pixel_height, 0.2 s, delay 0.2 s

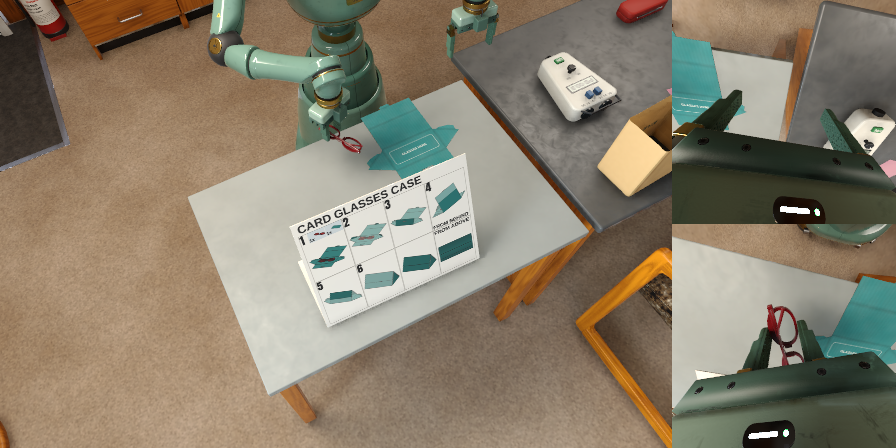R -74 1084 867, -1 100 -1, 63 1 78, 37. L 314 1043 1115, 4 100 -8, 93 -1 37, 110. Base. Camera 1201, -5 88 47, 100 6 0

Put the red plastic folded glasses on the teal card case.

R332139078500500499496 L466056119500500501500 B500500500
